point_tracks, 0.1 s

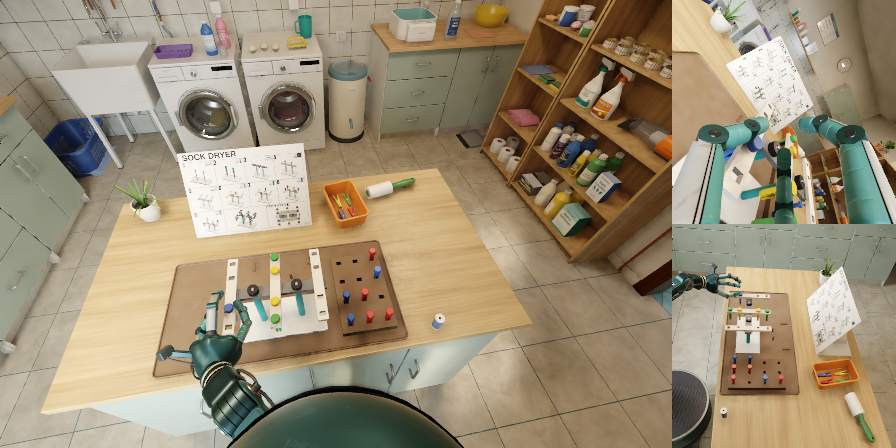R -254 180 685, -15 -67 73, 84 -48 -27, 41, tips 0 -29 153, 25 14 153, -25 14 153. Base. Head 5 49. Camera 1735, 0 -66 -75
0: (214.8, 355.7, 0.598)
1: (212.2, 308.5, 0.693)
2: (232.3, 297.5, 0.677)
3: (0.000, -0.029, 0.153)
4: (0.025, 0.014, 0.153)
5: (-0.025, 0.014, 0.153)
base: (0.000, 0.000, 0.000)
head: (0.080, 0.853)

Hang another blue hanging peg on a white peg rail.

0: (220.2, 351.4, 0.595)
1: (217.3, 306.1, 0.693)
2: (238.4, 294.9, 0.679)
5: (-0.026, 0.015, 0.152)
